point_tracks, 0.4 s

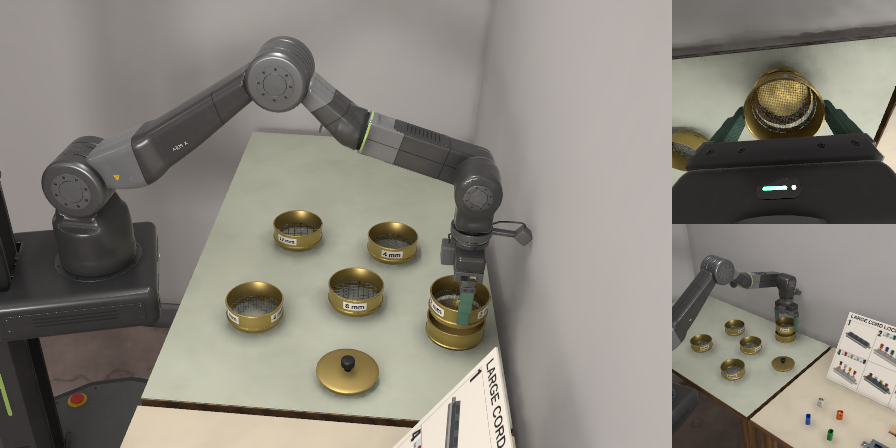R 222 130 1295, -3 85 53, -8 53 -84, 106. Base. Camera 878, 3 -84 -53
0: (468.7, 240.0, 1.231)
1: (458.0, 275.4, 1.348)
2: (462.3, 319.0, 1.242)
base: (0.000, 0.000, 0.000)

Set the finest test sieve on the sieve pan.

0: (468.7, 238.8, 1.233)
1: (458.1, 275.9, 1.345)
2: (462.2, 315.9, 1.247)
